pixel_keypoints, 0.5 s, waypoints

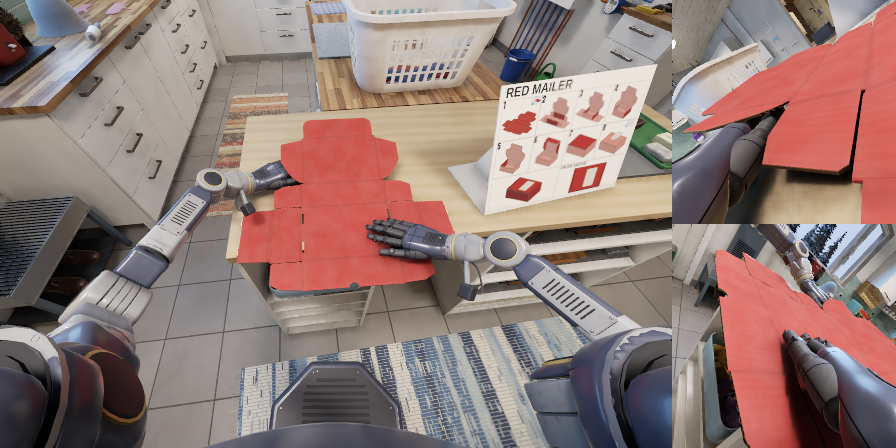R 163 86 638, -26 43 86, -83 -55 3, 32, tips 56 104 75, 26 145 95, 4 157 97, -18 148 94, -40 123 86. L -138 -103 773, 37 28 89, -70 71 7, 29, tips 56 -104 74, 26 -143 97, 5 -153 102, -18 -142 101, -39 -121 88. Base. Head 0 54. Camera 1425, 0 -58 -81

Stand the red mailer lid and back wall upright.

R586524514569558509556546512t500500500i501495503m500492510r501494508l500501497 L435397438455449422470428422t499500500i501500500m500501500r500497496l500499498 B500500500
